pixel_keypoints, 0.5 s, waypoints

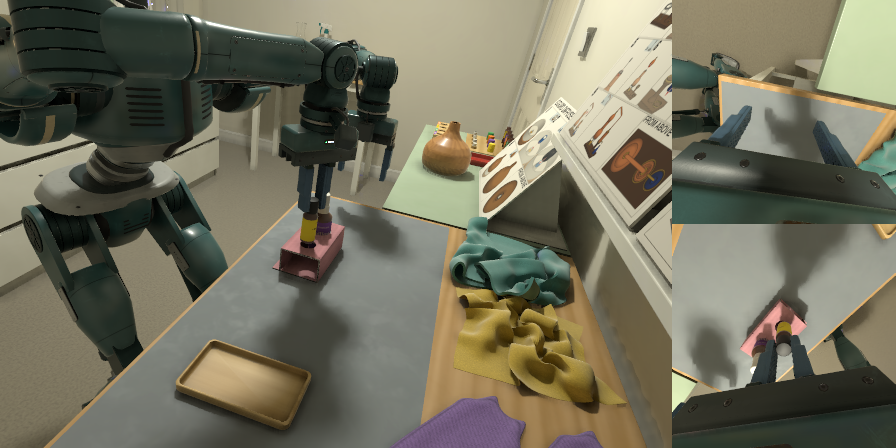R -38 -36 662, -14 88 46, -80 17 -57, 20. L 58 -121 928, -13 87 47, 94 27 -23, 87. Base. Camera 412, 14 -87 -47

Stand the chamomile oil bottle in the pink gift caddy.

R485359509484466505468470513 L534339500
